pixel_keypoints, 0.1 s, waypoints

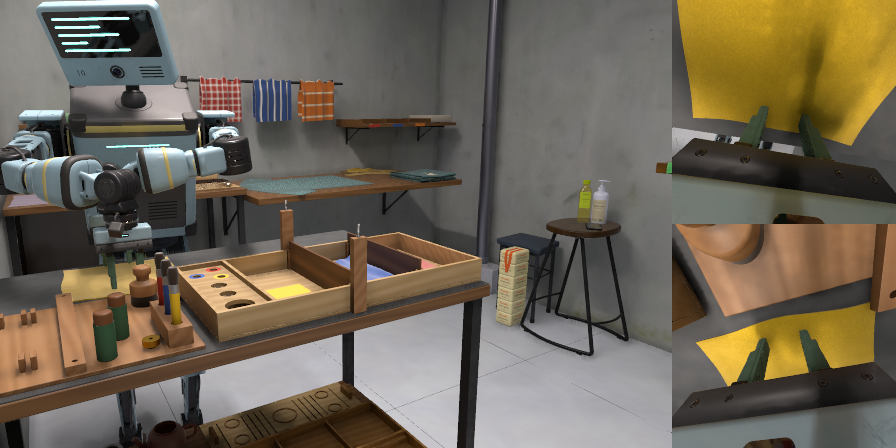R -457 125 1104, 1 98 21, -88 11 -47, 44. L -551 89 1271, 1 98 22, -88 11 -47, 44. Base. Camera 377, -1 -98 -21

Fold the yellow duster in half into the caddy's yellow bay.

R288507501308582501277589501 L277483501268556501295550501 B499500500
